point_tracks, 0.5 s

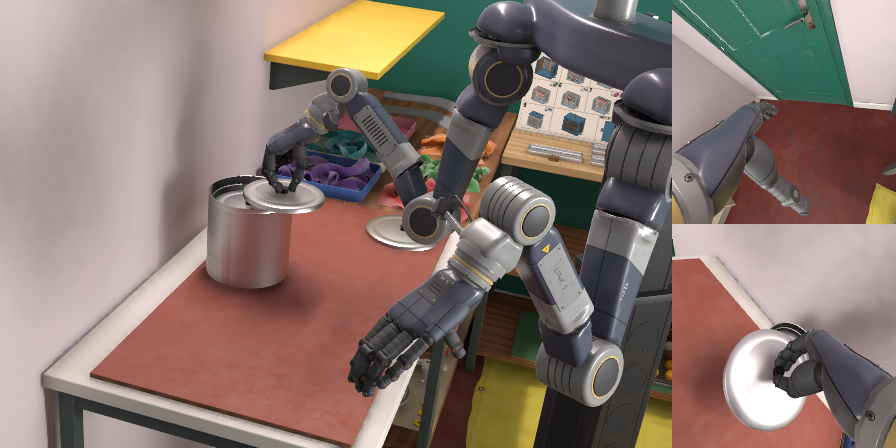R -102 -78 1764, -5 90 44, -100 -4 -1, 11, tips 15 34 125, 24 60 126, 7 59 125, -10 43 56, -22 42 51. L 89 180 1083, -9 90 42, 86 -14 49, 96, tips 15 29 113, 21 -123 113, 4 -123 114, -13 -124 111, -29 -119 91. Base. Camera 910, 9 -90 -42
0: (285.6, 127.4, 1.712)
1: (292.0, 184.3, 1.765)
2: (276.6, 183.6, 1.764)
3: (0.015, 0.034, 0.125)
4: (0.024, 0.060, 0.126)
5: (0.007, 0.059, 0.125)
6: (-0.010, 0.043, 0.056)
7: (-0.022, 0.042, 0.051)
10: (420.8, 283.9, 1.032)
11: (445.2, 358.6, 1.111)
12: (367.9, 379.5, 1.055)
13: (0.015, 0.029, 0.113)
14: (0.021, -0.123, 0.113)
15: (0.004, -0.123, 0.114)
16: (-0.013, -0.124, 0.111)
17: (-0.029, -0.119, 0.091)
base: (0.000, 0.000, 0.000)

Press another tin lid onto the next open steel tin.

0: (257.5, 119.8, 1.739)
1: (262.1, 175.8, 1.793)
2: (252.3, 175.4, 1.792)
3: (0.018, 0.046, 0.121)
4: (0.023, 0.052, 0.124)
5: (0.006, 0.057, 0.124)
7: (-0.022, 0.042, 0.050)
10: (421.1, 283.9, 1.032)
11: (445.5, 358.6, 1.111)
12: (368.2, 379.5, 1.055)
13: (0.014, 0.030, 0.113)
16: (-0.012, -0.123, 0.111)
17: (-0.029, -0.120, 0.089)
